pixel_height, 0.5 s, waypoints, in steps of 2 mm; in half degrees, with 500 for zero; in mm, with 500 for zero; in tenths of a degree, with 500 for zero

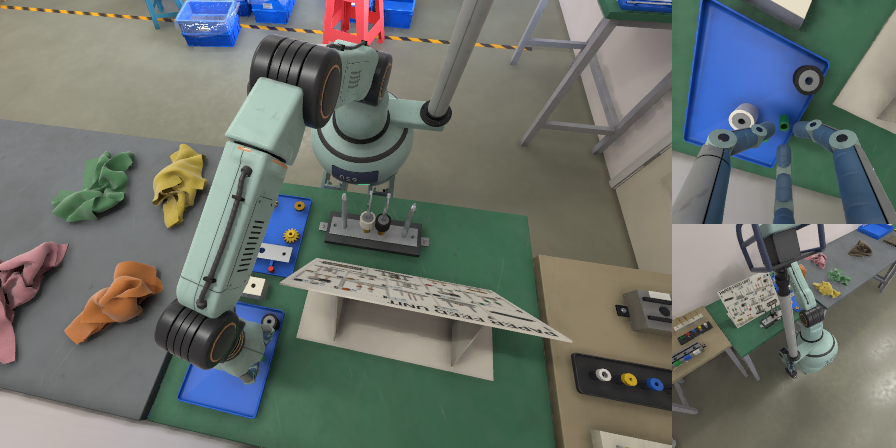R -181 652 71, 1 100 1, 96 0 -29, 24, tips 0 -20 147, 17 10 147, -17 9 146. Base. Camera 1484, -2 88 48, 100 3 0

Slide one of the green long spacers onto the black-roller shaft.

R257355395499499501501t500500500i500500500m499500500 B500500500
